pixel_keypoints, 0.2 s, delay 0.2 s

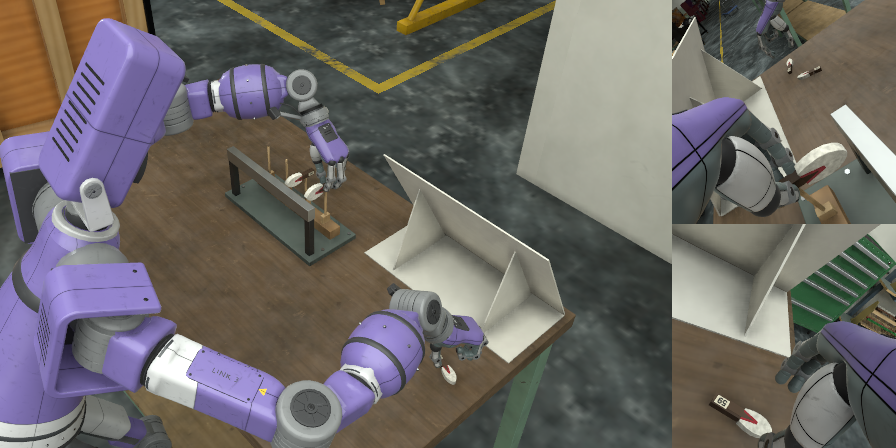R 225 253 1384, 0 74 67, 93 -25 28, 50, tips 15 14 124, 24 80 126, 7 79 125, -10 41 66. L -22 -93 1628, -3 77 64, -66 -50 56, 4, tips 15 -38 124, 23 -58 125, 5 -57 125, -10 -43 55. Base. Camera 1173, 2 -75 -67

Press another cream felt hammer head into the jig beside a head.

R623634500600703501631689499t500500500i500500500m500500500r500500499 L490373502487437501492443504t502472487i498515494m500514492r500500500 B500500500
